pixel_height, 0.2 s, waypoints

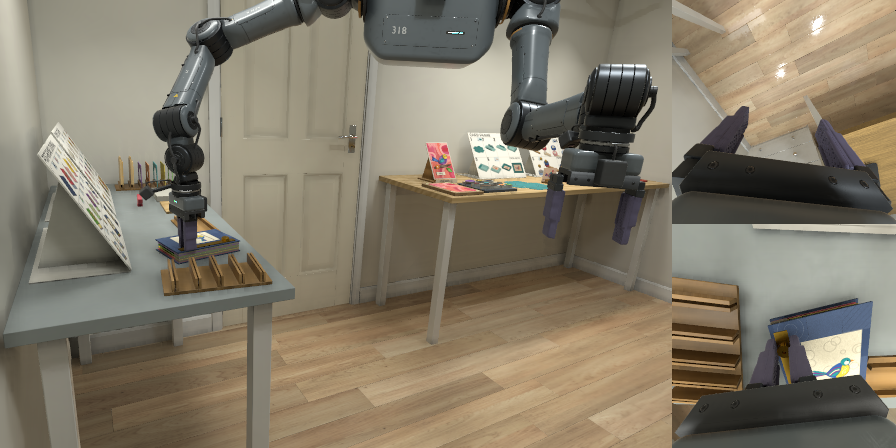R -340 354 1022, 0 100 0, -66 0 75, 18. L 394 169 650, 0 100 0, 99 0 -11, 94. Base. Camera 397, 2 27 96, 100 -6 0

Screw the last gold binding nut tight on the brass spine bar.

R187243041500500500491 L584231228 B500500500
